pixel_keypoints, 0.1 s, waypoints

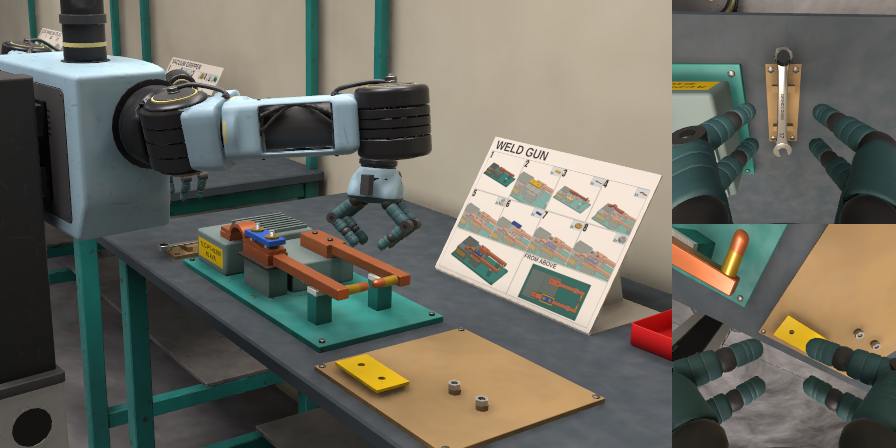R 56 43 1473, -7 99 11, 92 11 -38, 30, tips 19 -23 109, 19 24 110, -19 24 110, -19 -24 109. L -321 -73 2001, 0 95 31, -54 -26 80, 49, tips 19 33 131, 19 -32 131, -19 -32 131, -19 33 131. Base. Camera 611, 1 -96 -27

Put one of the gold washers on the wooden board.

R512415535495524530523526538t500501500i500498499m500499500r500501500 L347366500344443499355453501t500500500i500500500m500500500r500500500 B501500500
